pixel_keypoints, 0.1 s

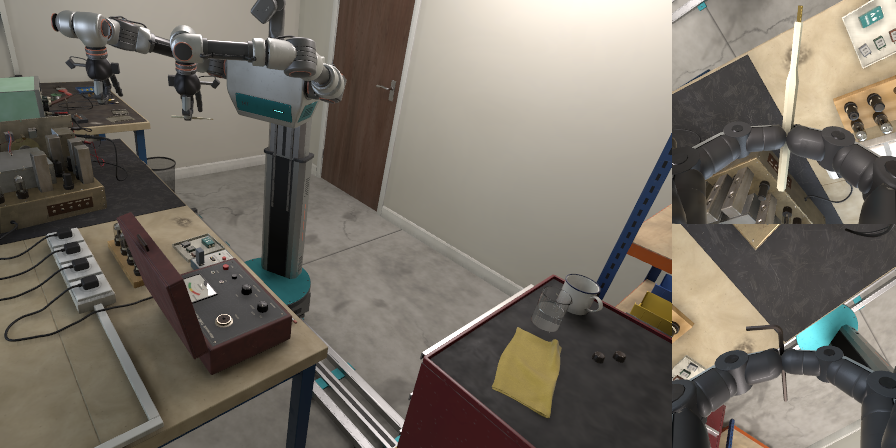R -753 -397 1435, -13 80 58, -12 -60 79, 0, tips 0 -10 129, 23 82 143, 0 5 130, -23 87 141. L -465 -336 1393, -13 80 58, 13 60 -79, 0, tips 0 11 129, 23 -82 143, 0 -6 130, -23 -85 142. Base. Camera 1682, 11 -87 -48

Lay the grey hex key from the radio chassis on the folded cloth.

R264263499270321496273316502t500502499i500501500m500496498r500505497 L351286499353345496355339502t500498498i500500500m500505497r500500500 B511521515
